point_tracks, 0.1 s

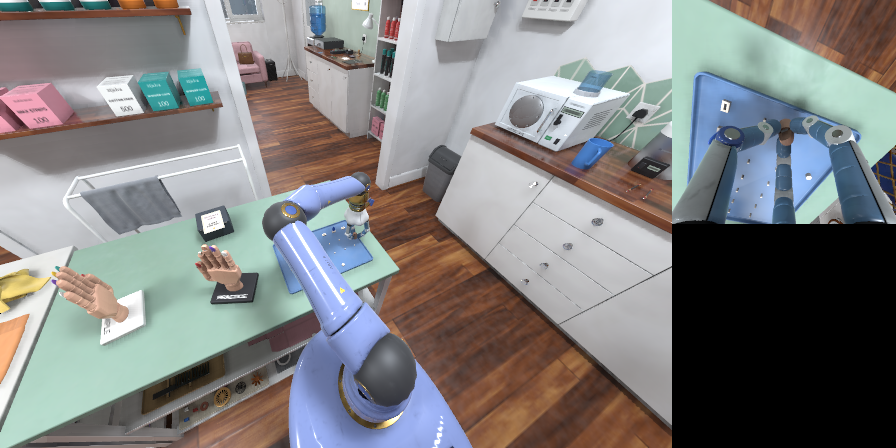R 76 41 911, 0 69 73, 31 69 -65, 13, tips 0 -13 146, 14 8 146, -13 7 146. Base. Camera 731, 0 -69 -72
0: (355.6, 211.8, 0.824)
1: (352.1, 230.2, 0.922)
2: (355.1, 236.1, 0.900)
3: (0.000, -0.013, 0.146)
4: (0.014, 0.008, 0.146)
5: (-0.013, 0.007, 0.146)
base: (0.000, 0.000, 0.000)

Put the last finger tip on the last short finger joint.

0: (356.0, 207.6, 0.809)
1: (353.0, 227.9, 0.903)
2: (354.8, 231.6, 0.889)
3: (0.000, -0.005, 0.142)
4: (0.003, 0.001, 0.140)
5: (-0.001, 0.001, 0.140)
